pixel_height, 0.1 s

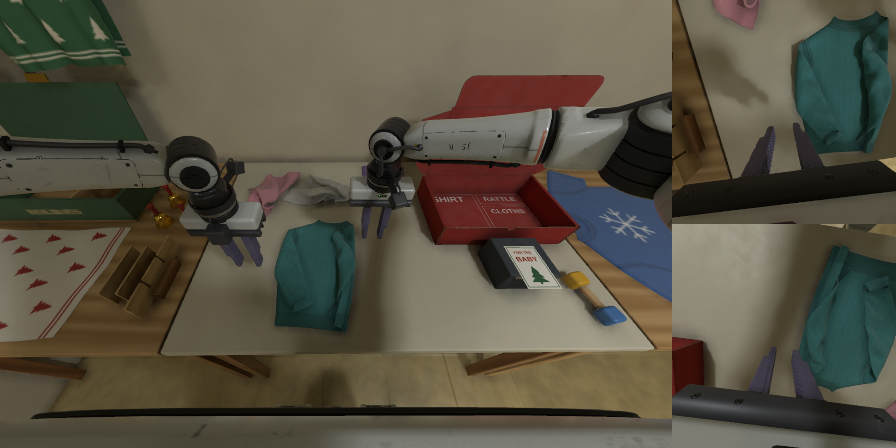R 94 462 359, 0 100 0, -100 0 1, 28. L -200 446 268, 0 100 0, 100 0 -1, 34. Base. Head 0 50. Camera 549, 0 77 64, 100 0 0

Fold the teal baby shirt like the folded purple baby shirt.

R376233085500500500500 L241250103500500500494 B500500500 E500500
